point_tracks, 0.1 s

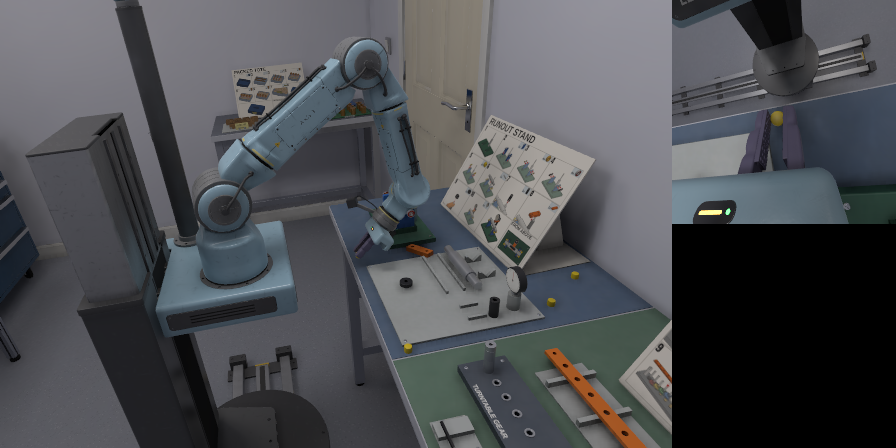R 58 64 1116, -62 75 23, -16 -41 90, 15. Base. Camera 611, -8 -88 -46
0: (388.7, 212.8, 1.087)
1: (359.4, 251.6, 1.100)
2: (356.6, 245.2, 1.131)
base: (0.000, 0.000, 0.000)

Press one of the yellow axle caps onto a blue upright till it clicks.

0: (386.0, 192.9, 1.097)
1: (359.3, 233.1, 1.107)
2: (358.1, 230.1, 1.133)
